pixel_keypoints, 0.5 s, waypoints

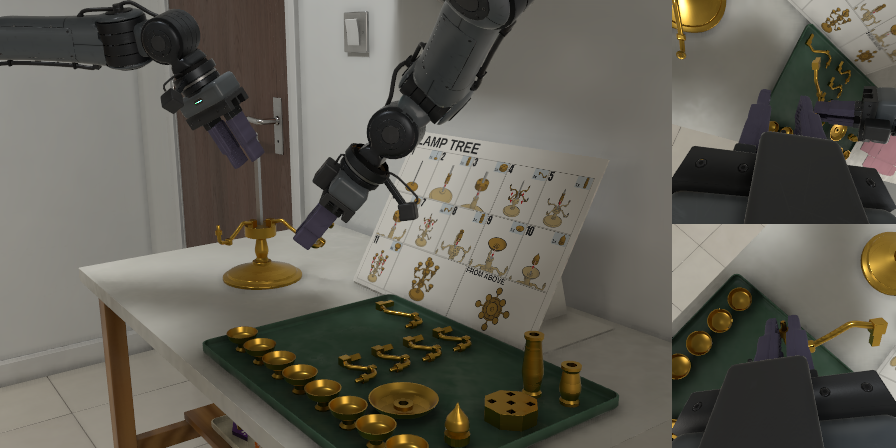R -43 16 1113, -60 69 41, 13 -42 90, 11. L -140 -108 1193, 51 82 28, 73 -24 -63, 29. Base. Camera 450, -2 -97 -25

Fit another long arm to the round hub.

R486409476421456504430451493 L368296500 B500500500
